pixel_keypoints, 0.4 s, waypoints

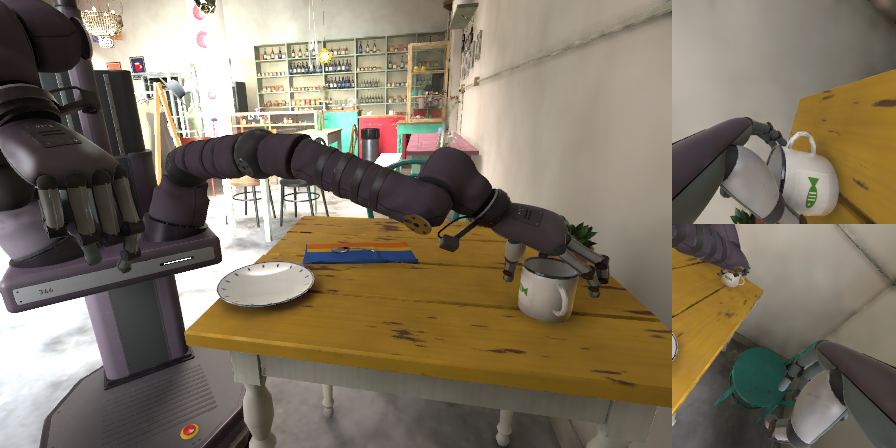R -253 36 397, 3 95 32, 90 11 -41, 19, tips 15 17 139, 15 67 140, 6 35 80, -9 32 70, -22 32 63. L 353 94 595, 50 71 50, -70 -1 71, 111, tips 15 21 139, 24 -105 141, 7 -105 141, -9 -33 70, -22 -31 63. Camera 343, -3 -95 -31

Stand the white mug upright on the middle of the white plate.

R245384500263545497283551502t500499500i499502500m500500500r500500500l500500499 L693508501678578483745589519t500483501i500515500m500517500r500500500l500500500
